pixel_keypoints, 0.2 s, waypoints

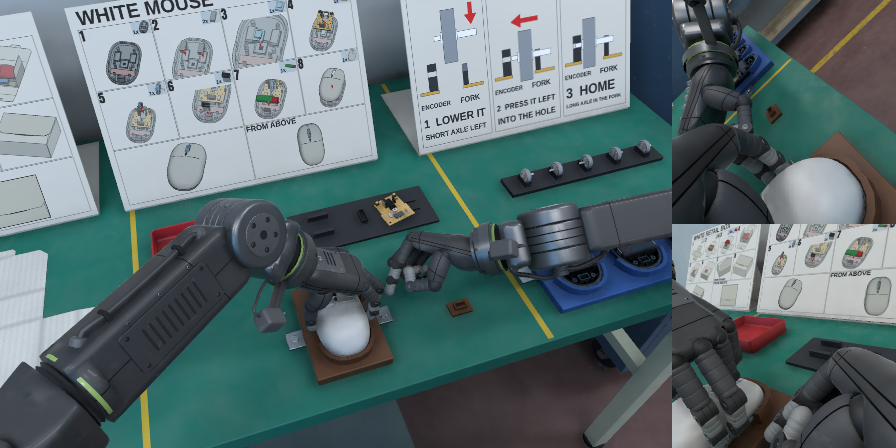R 73 83 674, -64 75 17, -59 -62 52, 0, tips 18 37 68, 15 40 104, 5 37 63, -8 34 55, -19 32 50. L 8 113 651, 3 67 74, -96 23 -18, 59, tips 13 -1 105, 20 -73 105, 5 -73 105, -8 -34 54, -18 -33 49. Camera 596, -3 -67 -74

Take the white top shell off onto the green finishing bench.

R618491500t500500500i500500500m500500500r500500500l500500500 L503544500481645502530624498t500490500i499505500m500505499r500500498l501500498
